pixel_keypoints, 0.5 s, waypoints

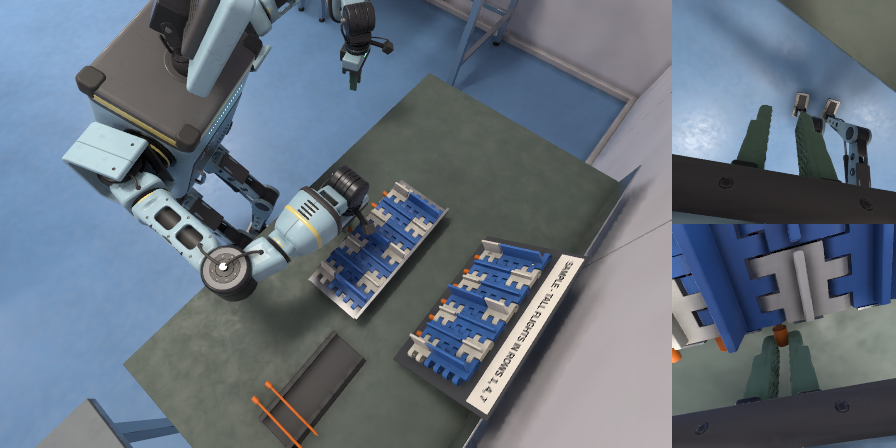R 28 6 1003, 0 43 90, -66 68 -32, 11. L 59 -430 1126, 1 44 90, -36 84 -40, 24. Base. Camera 962, -1 -43 -90

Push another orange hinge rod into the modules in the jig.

R512473498517495500506512495 L520237500
